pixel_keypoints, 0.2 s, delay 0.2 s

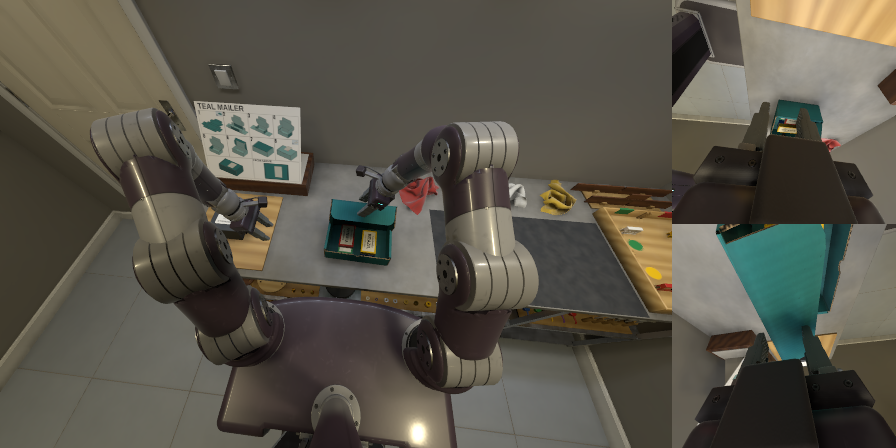R 92 -61 785, -41 37 83, -15 87 -46, 50. L -230 23 765, 38 46 80, 10 -88 46, 40. Base. Head 6 58. Camera 859, 0 -53 -85

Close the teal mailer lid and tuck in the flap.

R545469504525478506523508500 L404482499 B500500500
